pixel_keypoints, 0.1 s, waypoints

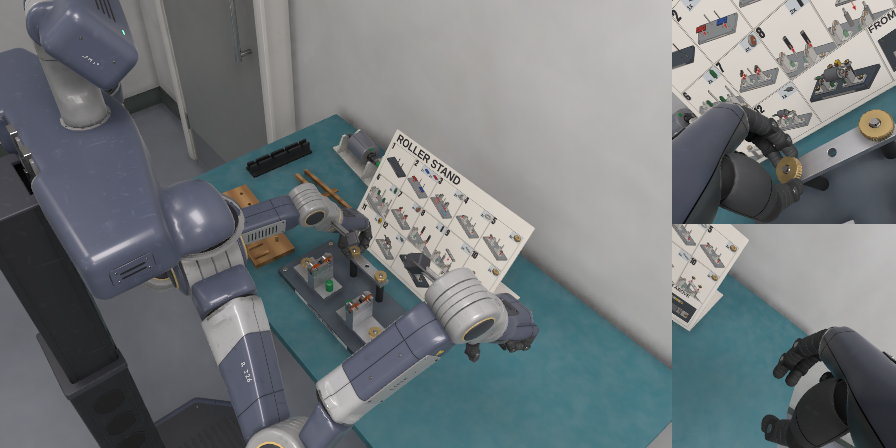R 226 181 890, 0 70 72, 79 -43 43, 37, tips 15 21 124, 24 73 125, 6 73 125, -10 41 66, -22 39 60. L 40 60 1368, 0 70 72, -74 48 -46, 18, tips 16 -32 123, 25 -65 125, 6 -65 125, -10 -41 58, -22 -40 53. Base. Camera 1130, 0 -70 -71

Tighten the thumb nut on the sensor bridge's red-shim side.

R665605500635694499662662501t500500500i500500500m501499500r500500500l501500499 L516482500511540504520535496t499483494i497514496m500512495r500499499l500499498 B500500500
